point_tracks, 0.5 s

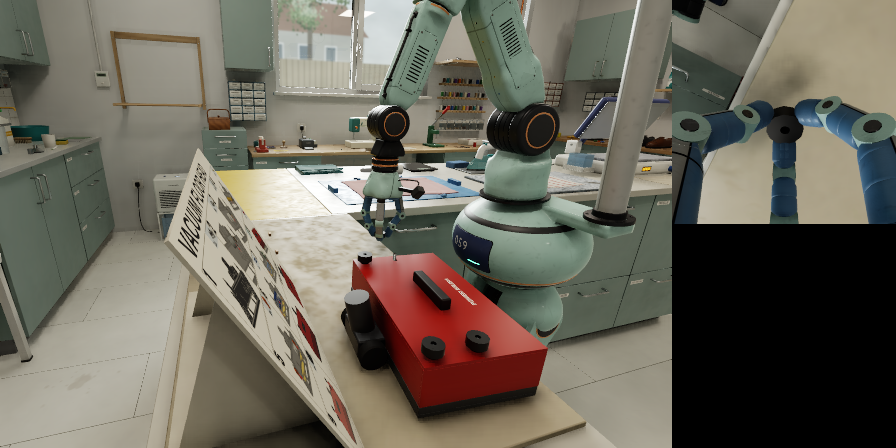R 106 20 844, -2 94 33, -95 8 -29, 19, tips 0 -17 146, 15 8 146, -16 9 147. Base. Camera 353, 2 -94 -33
0: (382.8, 182.1, 0.804)
1: (386.9, 230.8, 0.850)
2: (371.9, 232.2, 0.838)
3: (0.000, -0.017, 0.146)
4: (0.015, 0.008, 0.146)
5: (-0.016, 0.009, 0.147)
base: (0.000, 0.000, 0.000)

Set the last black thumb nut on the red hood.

0: (386.9, 172.2, 0.734)
1: (384.1, 225.0, 0.784)
2: (382.3, 228.5, 0.762)
3: (0.000, -0.005, 0.140)
4: (-0.001, 0.000, 0.138)
5: (0.001, 0.000, 0.138)
